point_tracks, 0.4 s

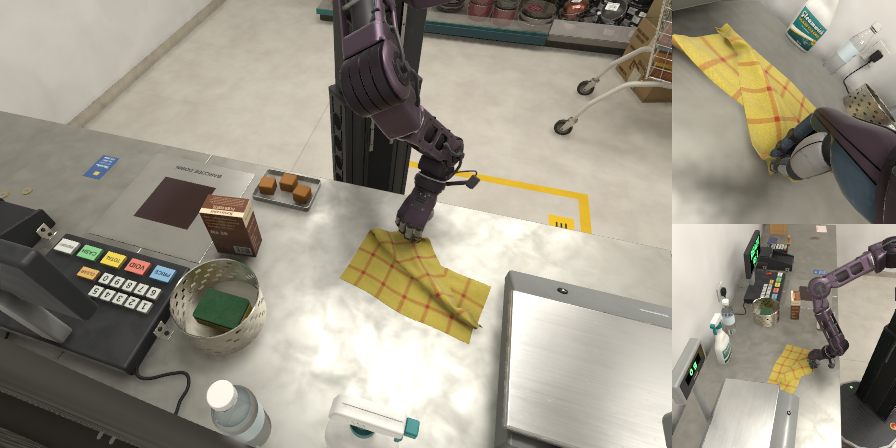R 179 28 870, 4 62 78, -55 66 -50, 0, tips 12 31 105, 19 43 106, 4 42 106, -11 39 102, -23 40 91. Camera 717, -3 -62 -78
0: (423.1, 199.8, 0.776)
1: (417.5, 232.7, 0.875)
2: (413.4, 238.8, 0.865)
3: (0.012, 0.031, 0.105)
4: (0.019, 0.043, 0.106)
5: (0.004, 0.042, 0.106)
6: (-0.011, 0.039, 0.102)
7: (-0.023, 0.040, 0.091)

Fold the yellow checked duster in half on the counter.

0: (423.0, 194.4, 0.755)
1: (417.5, 228.4, 0.855)
2: (413.3, 234.6, 0.845)
3: (0.014, 0.047, 0.100)
4: (0.017, 0.035, 0.102)
5: (0.003, 0.038, 0.104)
